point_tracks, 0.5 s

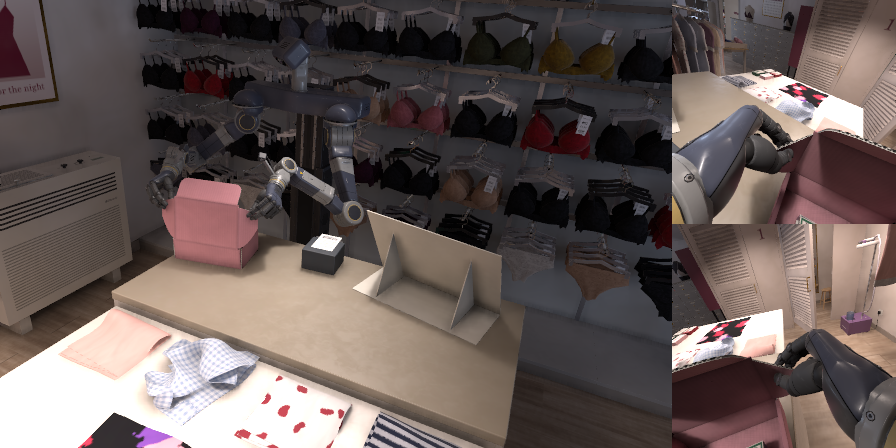R -563 -67 1575, 42 85 -31, -70 8 -71, 2, tips 15 37 124, 24 55 125, 6 54 125, -9 40 66, -21 39 59. L -276 -29 1536, -68 71 -18, -48 -25 84, 0, tips 14 -38 123, 22 -50 126, 6 -50 123, -10 -40 63, -21 -39 57. Base. Camera 820, 7 -91 -41
0: (154.8, 173.2, 1.612)
1: (168.8, 202.6, 1.583)
2: (162.4, 203.0, 1.567)
3: (0.015, 0.037, 0.124)
4: (0.024, 0.055, 0.125)
5: (0.006, 0.054, 0.125)
6: (-0.009, 0.040, 0.066)
7: (-0.021, 0.039, 0.059)
10: (276.1, 188.4, 1.558)
11: (249.0, 213.4, 1.544)
12: (251.0, 214.9, 1.527)
13: (0.014, -0.038, 0.123)
14: (0.022, -0.050, 0.126)
15: (0.006, -0.050, 0.123)
16: (-0.010, -0.040, 0.063)
17: (-0.021, -0.039, 0.057)
base: (0.000, 0.000, 0.000)

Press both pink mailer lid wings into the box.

0: (164.5, 171.6, 1.615)
1: (174.2, 202.2, 1.580)
2: (168.0, 202.5, 1.569)
3: (0.019, 0.066, 0.111)
4: (0.021, 0.040, 0.119)
5: (0.005, 0.041, 0.118)
6: (-0.010, 0.040, 0.062)
7: (-0.020, 0.039, 0.056)
10: (269.8, 185.3, 1.561)
11: (244.4, 211.8, 1.542)
12: (247.2, 213.4, 1.527)
13: (0.019, -0.065, 0.110)
14: (0.020, -0.037, 0.119)
15: (0.005, -0.039, 0.118)
16: (-0.010, -0.040, 0.059)
17: (-0.021, -0.040, 0.053)
